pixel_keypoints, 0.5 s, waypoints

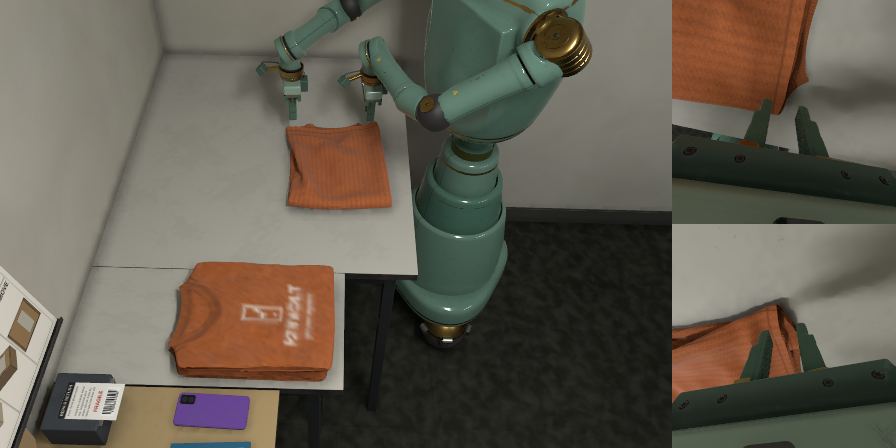R -125 -326 1843, -2 70 72, -8 -72 69, 30. L 98 -326 1853, -2 62 79, -8 -78 62, 30. Base. Camera 1255, 2 -65 -76

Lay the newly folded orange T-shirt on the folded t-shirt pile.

R455279499456340499456325499 L535285499531325499533342499 B526539619
